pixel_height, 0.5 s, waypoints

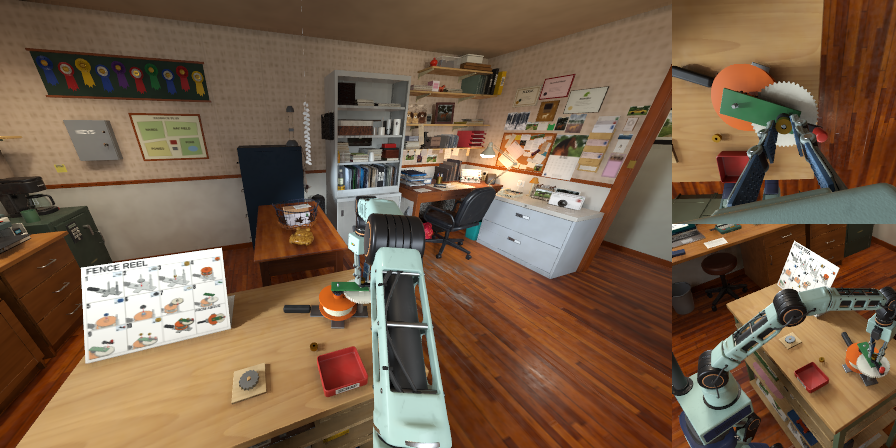R 98 512 697, 0 100 0, 85 0 53, 25. Camera 683, 0 39 92, 100 0 0

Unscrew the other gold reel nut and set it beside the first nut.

R361276172501383500488
